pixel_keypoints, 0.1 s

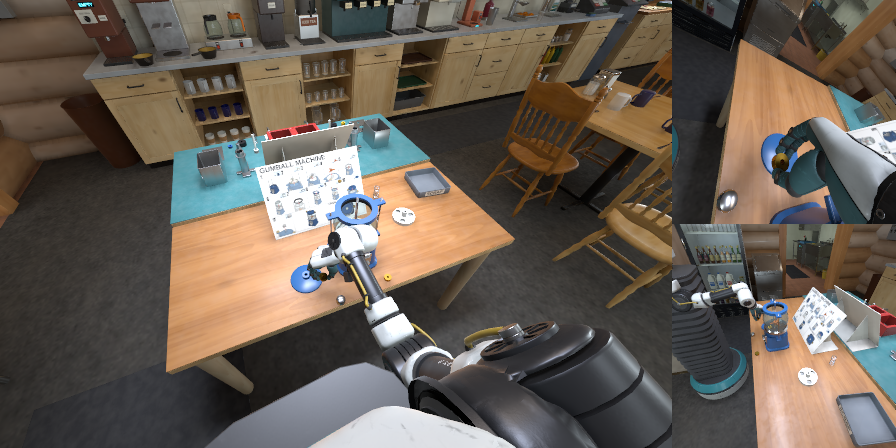R -40 168 819, 0 66 75, -99 -10 9, 18, tips 14 31 124, 24 64 125, 6 64 125, -10 43 56, -22 42 50. Base. Head -25 48. Camera 839, 0 -67 -74

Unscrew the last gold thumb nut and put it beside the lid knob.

R485567532490595530483593529t501517495i499492498m500491496r500500500l500500500 B500500500 E501500
